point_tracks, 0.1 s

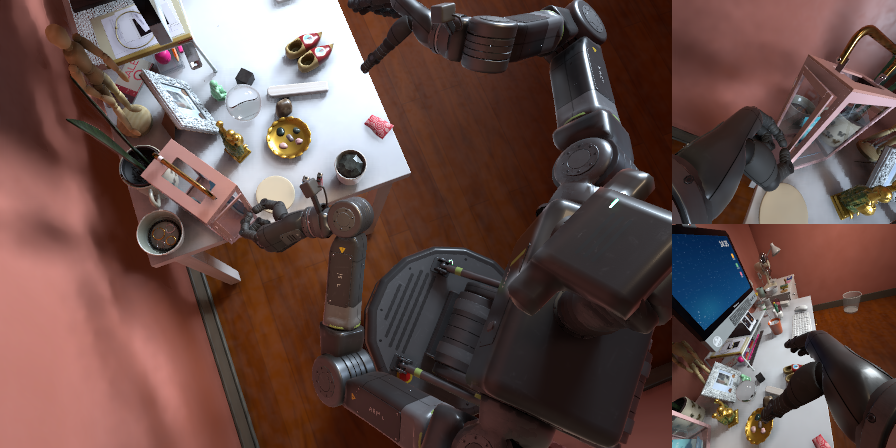R 43 -323 811, -80 22 55, -15 -97 17, 96, tips 15 -12 123, 21 106 124, 4 106 125, -13 107 122, -28 104 102. L -173 -23 950, -66 -42 63, 64 -75 16, 0, tips 17 -35 106, 19 -52 108, 6 -44 70, -10 -40 62, -21 -39 56. Camera 1005, 0 -21 -98
0: (424.1, 0.1, 0.745)
1: (366.0, 65.0, 0.801)
2: (354.9, 3.5, 0.821)
3: (0.015, -0.012, 0.123)
4: (0.021, 0.106, 0.124)
5: (0.004, 0.106, 0.125)
6: (-0.013, 0.107, 0.122)
7: (-0.028, 0.104, 0.102)
10: (283.5, 237.8, 0.874)
11: (251.6, 208.0, 0.951)
12: (245.0, 215.5, 0.948)
13: (0.017, -0.035, 0.106)
14: (0.019, -0.052, 0.108)
15: (0.006, -0.044, 0.070)
16: (-0.010, -0.040, 0.062)
17: (-0.021, -0.039, 0.056)

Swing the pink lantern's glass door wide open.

0: (424.2, 0.2, 0.745)
1: (366.0, 65.0, 0.802)
2: (355.0, 3.5, 0.821)
10: (280.9, 247.8, 0.870)
11: (255.4, 212.1, 0.949)
12: (247.6, 218.6, 0.947)
13: (0.017, -0.036, 0.105)
14: (0.019, -0.050, 0.107)
15: (0.006, -0.043, 0.069)
16: (-0.010, -0.041, 0.061)
17: (-0.021, -0.040, 0.055)
